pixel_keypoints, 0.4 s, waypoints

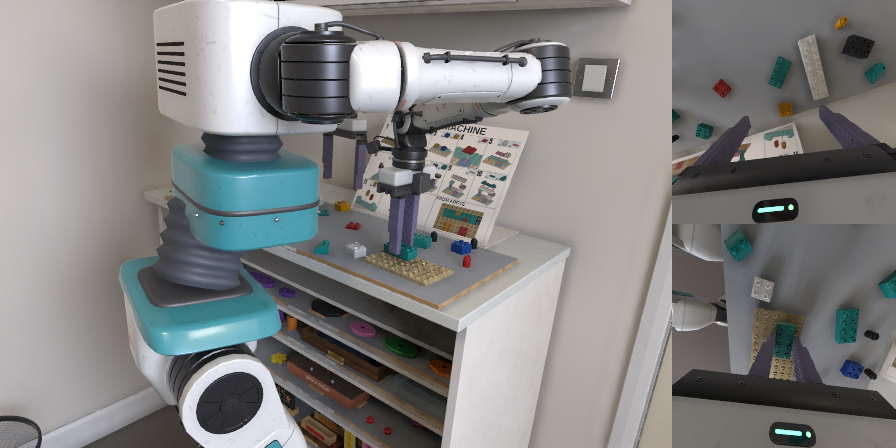R 135 45 1033, -5 95 30, 71 -18 68, 30. L 17 -122 1359, -5 95 30, -59 -27 76, 128. Base. Camera 395, 5 -95 -30

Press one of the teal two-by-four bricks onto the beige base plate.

R569449501560533511566531491 L507366500
